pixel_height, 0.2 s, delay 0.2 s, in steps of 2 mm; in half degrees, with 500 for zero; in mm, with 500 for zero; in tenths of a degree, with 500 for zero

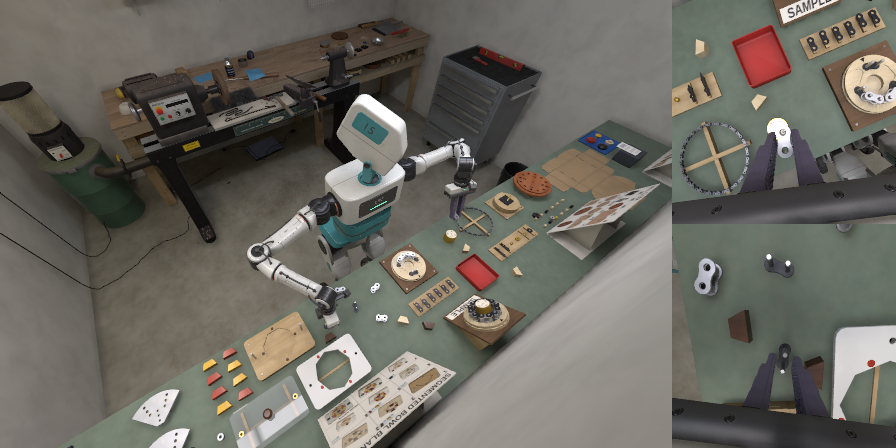R -44 1199 409, -1 100 0, 38 0 -93, 25. L 549 1041 858, 8 96 -26, -95 -1 -30, 23. Base. Camera 2095, -1 79 61, 100 1 0

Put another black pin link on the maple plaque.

R328323442500501499500 L454214527500500500495 B500500500
